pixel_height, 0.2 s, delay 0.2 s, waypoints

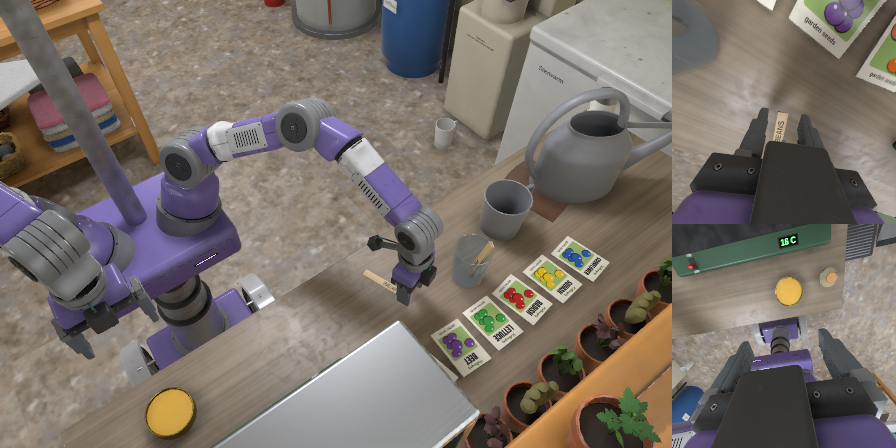R -367 710 347, 0 100 0, -82 0 -57, 94. L 120 992 566, -1 100 0, -59 0 -81, 44. Camera 1029, -4 79 61, 100 4 0

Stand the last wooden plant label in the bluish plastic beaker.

R118329318 L408292023500500500500
